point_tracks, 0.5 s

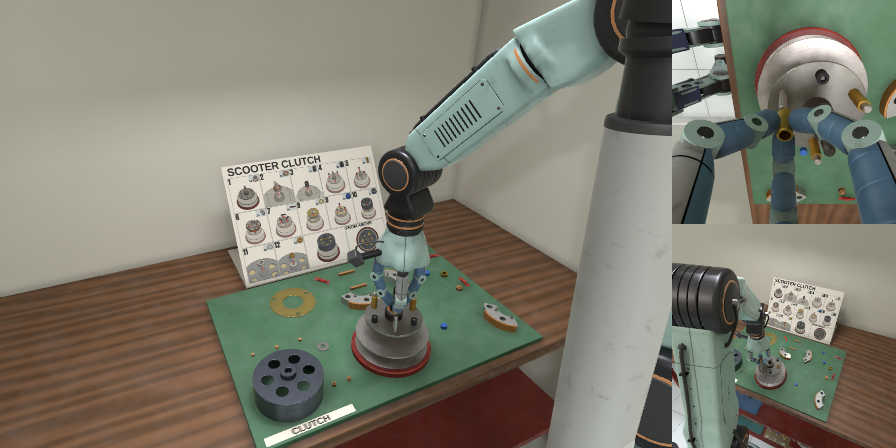R 109 137 777, -1 88 48, 7 -48 88, 8, tips 0 -12 146, 12 6 146, -9 5 147. Base. Camera 654, 1 -88 -48
0: (402.1, 242.3, 0.720)
1: (396.8, 304.9, 0.765)
2: (396.0, 295.1, 0.789)
3: (0.000, -0.012, 0.146)
4: (0.012, 0.006, 0.146)
5: (-0.009, 0.005, 0.147)
base: (0.000, 0.000, 0.000)

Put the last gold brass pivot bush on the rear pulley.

0: (402.3, 254.6, 0.729)
1: (396.9, 314.4, 0.777)
2: (396.4, 307.1, 0.795)
3: (0.000, -0.007, 0.144)
4: (0.005, 0.002, 0.143)
5: (-0.002, 0.002, 0.143)
